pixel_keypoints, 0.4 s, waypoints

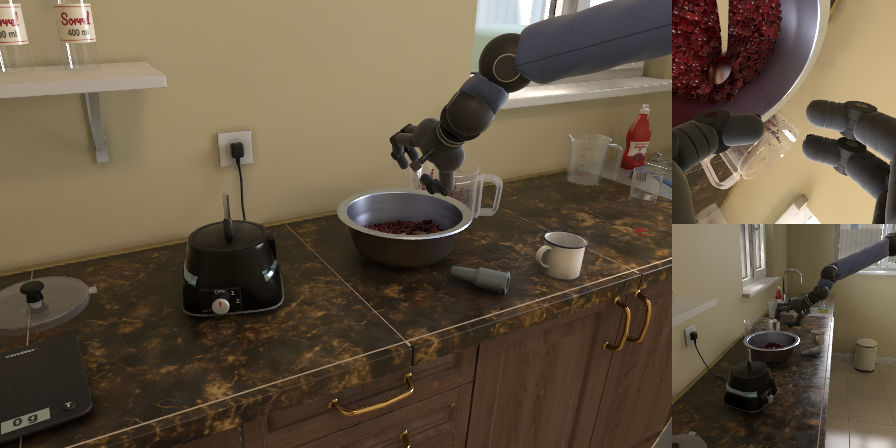R 169 -112 1126, -20 28 94, -63 -77 9, 30, tips 0 -27 158, 15 26 160, -15 26 160. Camera 1471, 0 -92 -39

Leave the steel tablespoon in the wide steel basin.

R600387500585431501572408500t500500500i500500500m500500500
